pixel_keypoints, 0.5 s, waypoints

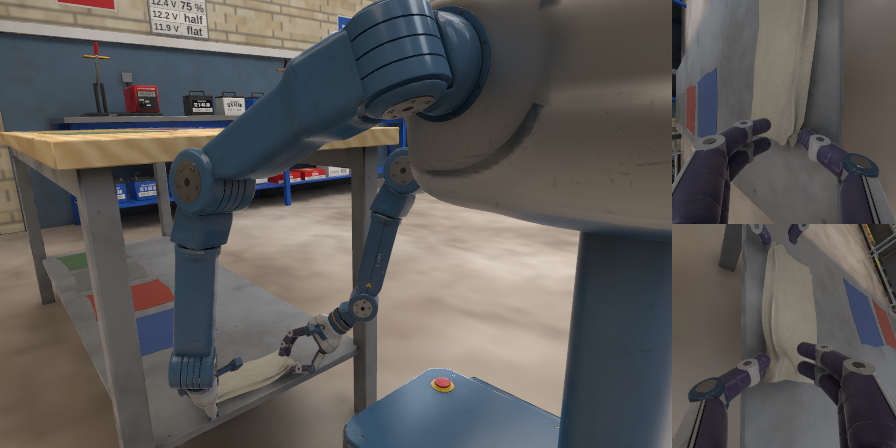R -110 331 1013, -74 63 22, -49 -73 47, 29, tips 0 -24 145, 12 22 146, -12 22 146. L -279 365 894, -17 53 83, 46 79 -41, 29, tips 0 24 146, 12 -22 147, -12 -22 146. Camera 819, -2 -97 -24

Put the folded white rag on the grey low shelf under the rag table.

R498651477462704469454680465t500501500i500500500m500500500 L362733449374758464368729459t500499500i500501500m500499500
